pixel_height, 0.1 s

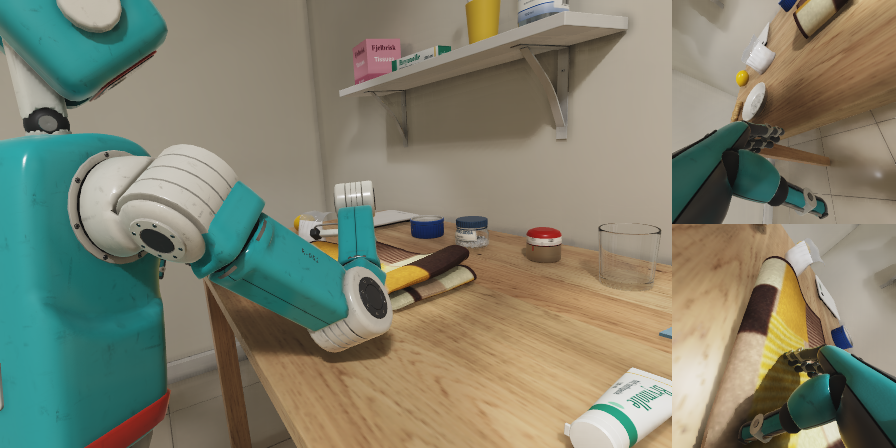R 20 232 681, 0 100 0, 10 0 99, 63, tips 11 -9 81, 14 70 82, 3 70 82, -8 70 80, -19 69 68. L -332 211 728, 0 100 0, -48 0 -88, 63, tips 10 7 81, 14 -70 82, 3 -70 83, -8 -70 80, -19 -69 67. Camera 265, -2 20 98, 100 9 0

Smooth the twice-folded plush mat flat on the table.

R355260050500500500500t498501500i499500500m500500500r500500500l500500500 L177268053t500500500i500499500m500500500r500500500l500500500
